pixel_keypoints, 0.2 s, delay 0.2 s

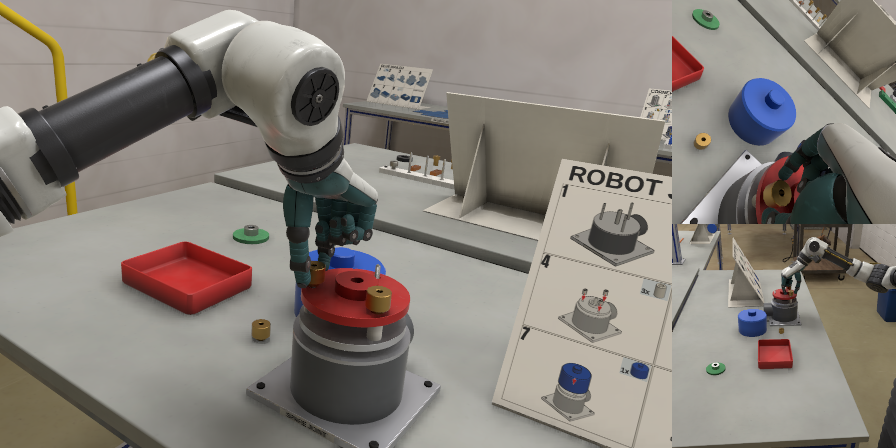R -23 44 570, -7 94 32, 41 -27 87, 18, tips 15 23 124, 15 70 125, 7 42 72, -10 41 64, -22 40 58. Base. Camera 387, 8 -94 -33

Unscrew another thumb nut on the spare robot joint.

R484394500460566509491554497t500500500i500499500m500501501r500500501l501499501 B500500500
